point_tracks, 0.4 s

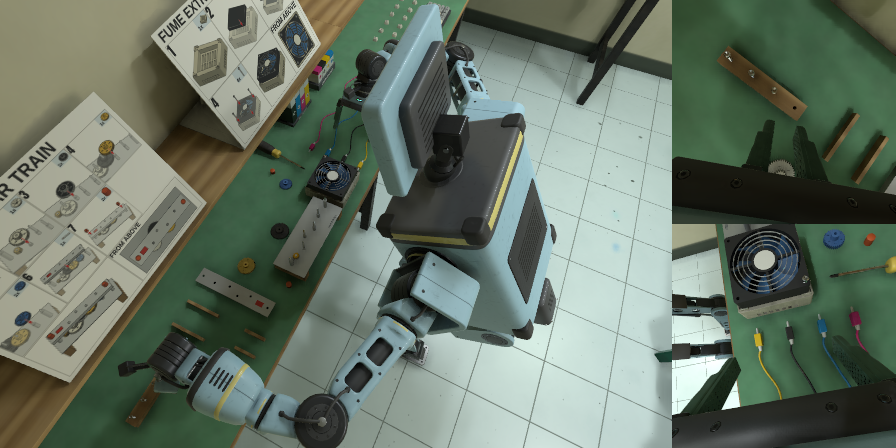R 55 -296 1288, -23 81 54, -90 -39 20, 110. L -392 346 952, -37 43 82, 2 -88 47, 24. Base. Camera 1892, 0 -48 -88
0: (362.0, 93.2, 1.223)
1: (370.9, 137.2, 1.275)
2: (333.8, 123.3, 1.301)
10: (170.5, 362.2, 0.854)
11: (170.6, 360.1, 0.963)
12: (166.6, 379.6, 0.942)
base: (0.000, 0.000, 0.000)

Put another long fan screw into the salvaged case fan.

0: (362.1, 93.2, 1.223)
1: (370.9, 137.3, 1.275)
2: (333.8, 123.4, 1.301)
10: (156.4, 371.9, 0.866)
11: (157.8, 368.9, 0.975)
12: (153.7, 388.4, 0.954)
